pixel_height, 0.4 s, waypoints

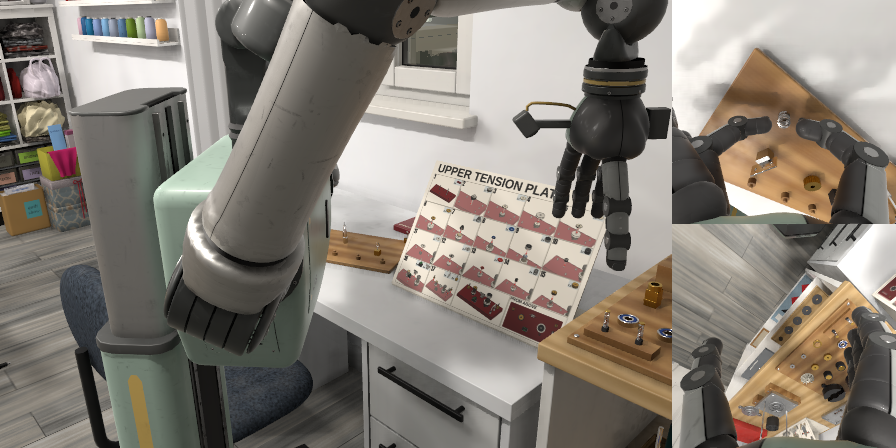R 280 253 629, 0 100 0, 11 0 99, 126, tips 0 -75 145, 23 74 147, 0 74 147, -23 74 147. L -179 608 1632, 0 100 0, 99 0 13, 22, tips 0 20 129, 23 -102 129, 0 -19 130, -23 -101 130. Base. Camera 629, -1 35 94, 100 4 0

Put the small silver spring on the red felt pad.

R595226376500500500500 L281222022500500500489t500494500i500500500m500505500r500499499
